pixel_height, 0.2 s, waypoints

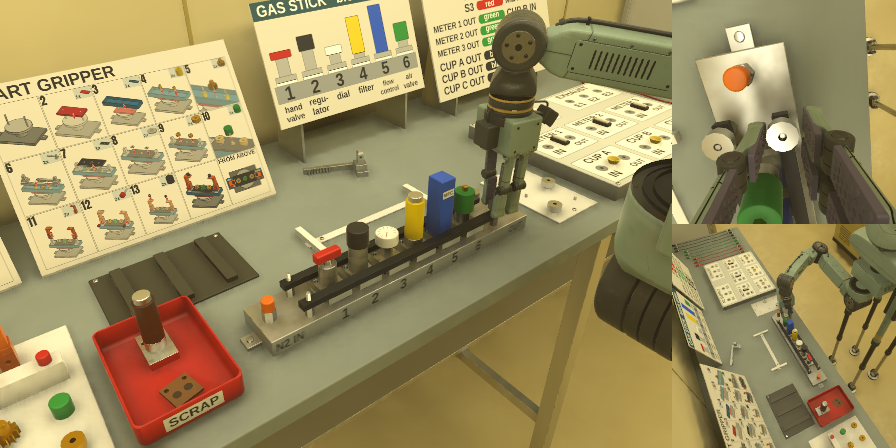R 239 450 746, 0 100 0, 40 0 -92, 28. Base. Camera 526, -2 55 84, 100 4 0

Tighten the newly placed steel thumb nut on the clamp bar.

R496197076500442500500 B500500500
